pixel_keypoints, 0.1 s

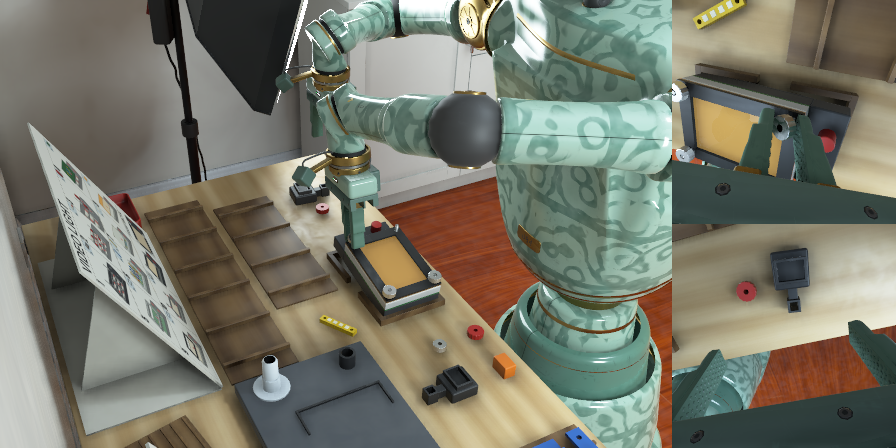R -10 -150 1462, 0 83 56, -44 -51 74, 110. L 30 21 1269, 7 89 44, -36 -39 85, 19. Base. Camera 825, -1 -82 -57

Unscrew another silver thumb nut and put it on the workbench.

R494291500 L511418506514515500521526505 B500500500
